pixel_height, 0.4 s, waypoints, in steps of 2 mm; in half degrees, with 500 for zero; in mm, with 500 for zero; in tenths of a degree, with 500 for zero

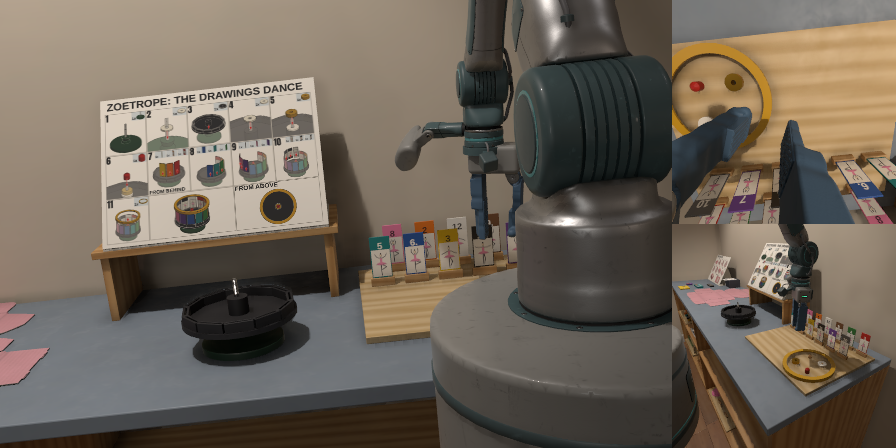R 219 343 1256, -3 100 0, -92 -3 38, 36. Base. Camera 1213, -3 23 97, 99 11 0

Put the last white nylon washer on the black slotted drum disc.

R559235420500535500500 B500500500
